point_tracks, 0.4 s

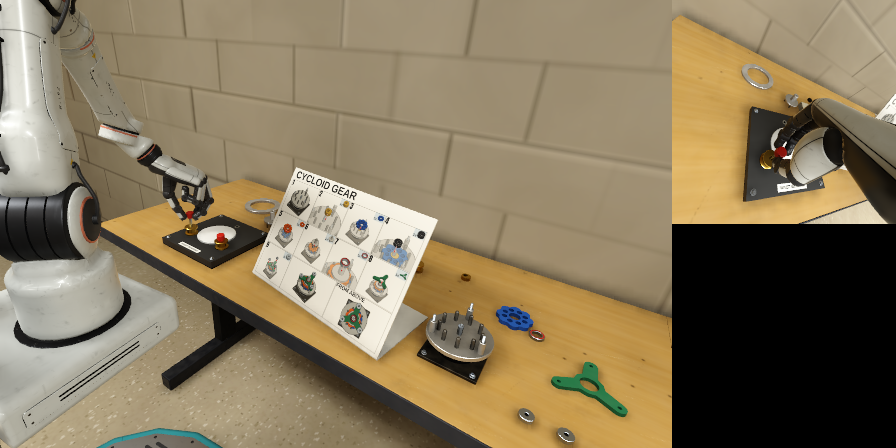R -431 -31 1114, -5 90 43, 88 -16 44, 13, tips 22 48 176, 34 85 178, 9 82 176, -14 61 80, -31 59 72. Base. Camera 565, 5 -90 -43
0: (183.7, 173.4, 1.062)
1: (182.6, 213.3, 1.107)
2: (194.5, 211.6, 1.121)
3: (0.022, 0.048, 0.176)
4: (0.034, 0.085, 0.178)
5: (0.009, 0.082, 0.176)
6: (-0.014, 0.061, 0.080)
7: (-0.031, 0.059, 0.072)
base: (0.000, 0.000, 0.000)

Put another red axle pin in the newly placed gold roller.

0: (184.0, 175.4, 1.064)
1: (185.3, 214.8, 1.112)
2: (192.4, 213.8, 1.121)
3: (0.023, 0.054, 0.174)
4: (0.032, 0.079, 0.176)
6: (-0.015, 0.061, 0.079)
7: (-0.030, 0.059, 0.072)
